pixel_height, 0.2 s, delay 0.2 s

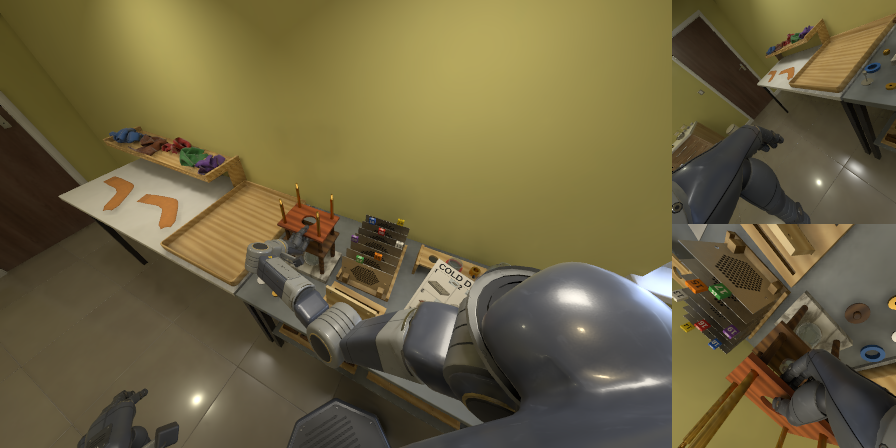R -105 602 551, 38 -8 92, 13 99 3, 5, tips 15 36 125, 22 56 126, 4 54 125, -12 52 121, -27 53 109. L -382 609 28, -9 99 10, 67 13 -73, 96, tips 15 12 123, 21 -106 124, 4 -106 125, -13 -107 122, -28 -104 102. Base. Head -26 46. Camera 863, 0 72 70, 100 0 0

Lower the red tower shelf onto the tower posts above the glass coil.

R306230258500500500501t500499500i500502500m500502500r500502500l500502500 L147421254 B500500500
